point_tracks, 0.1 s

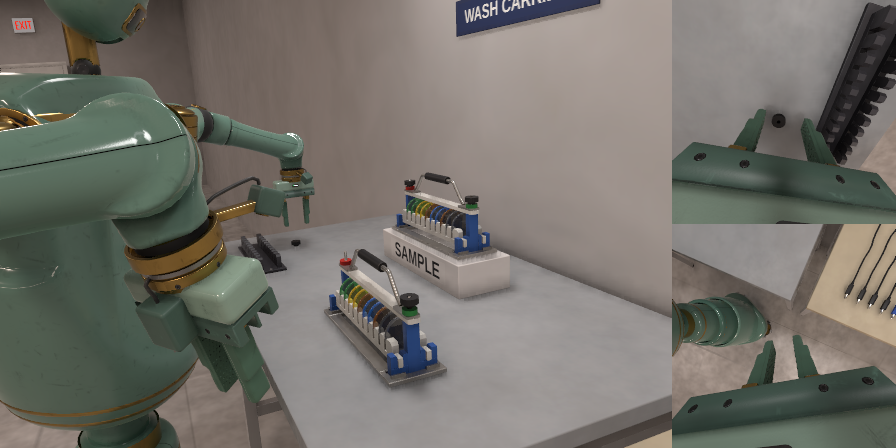R -83 134 445, 24 85 47, 83 7 -56, 26. L -115 -10 1505, 7 97 23, -94 14 -31, 51. Base. Camera 434, -8 -97 -24
0: (186.4, 265.9, 0.388)
1: (220.4, 371.9, 0.458)
2: (258.7, 384.7, 0.432)
10: (291.7, 179.0, 1.476)
11: (283.8, 221.4, 1.494)
12: (307.0, 217.9, 1.516)
base: (0.000, 0.000, 0.000)

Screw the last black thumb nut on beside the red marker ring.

0: (186.9, 266.1, 0.388)
1: (220.6, 372.2, 0.457)
2: (259.0, 385.0, 0.432)
10: (290.2, 179.6, 1.509)
11: (282.3, 221.0, 1.528)
12: (305.0, 217.6, 1.550)
